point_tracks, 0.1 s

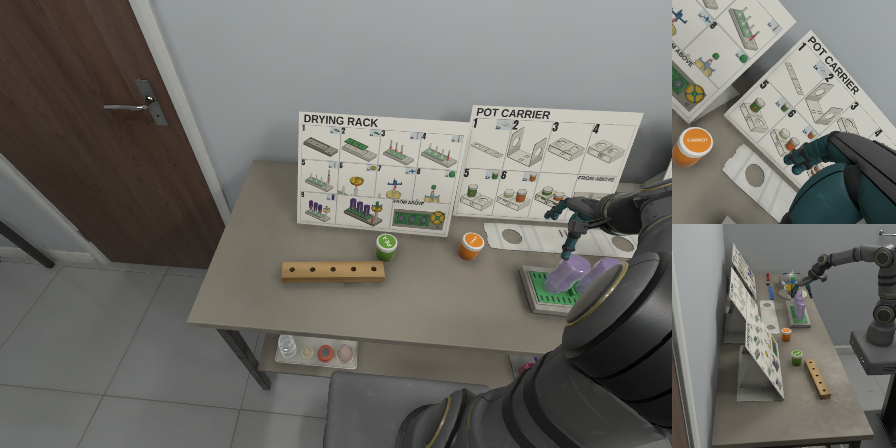R 430 19 598, 1 64 77, 16 -76 63, 81, tips 13 -11 103, 18 89 104, 3 89 106. Base. Head 5 50. Camera 679, 0 -64 -77
0: (597.1, 187.6, 0.506)
1: (565.3, 254.2, 0.566)
2: (550.0, 213.7, 0.630)
3: (0.013, -0.011, 0.103)
4: (0.018, 0.089, 0.104)
5: (0.003, 0.089, 0.106)
base: (0.000, 0.000, 0.000)
head: (0.087, 0.873)

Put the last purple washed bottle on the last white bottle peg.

0: (561.8, 179.2, 0.509)
1: (534.3, 246.4, 0.569)
2: (520.2, 206.8, 0.633)
3: (0.013, -0.010, 0.104)
5: (0.003, 0.090, 0.106)
head: (0.087, 0.874)
